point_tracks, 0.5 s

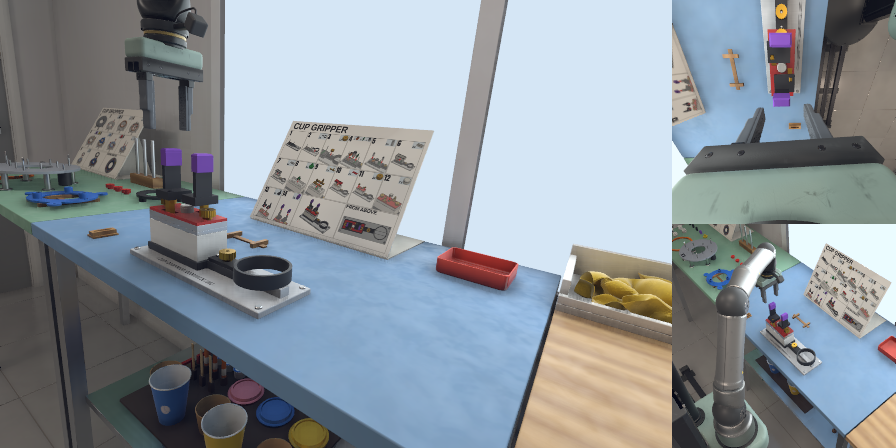R -287 -173 616, -8 97 24, -52 17 -84, 56. Base. Camera 246, 8 -97 -25
0: (164.6, 45.2, 0.587)
1: (186.2, 122.9, 0.648)
2: (145.8, 120.0, 0.585)
base: (0.000, 0.000, 0.000)

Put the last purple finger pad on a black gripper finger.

0: (139.1, 17.4, 0.548)
1: (153.4, 102.2, 0.616)
2: (130.7, 98.1, 0.539)
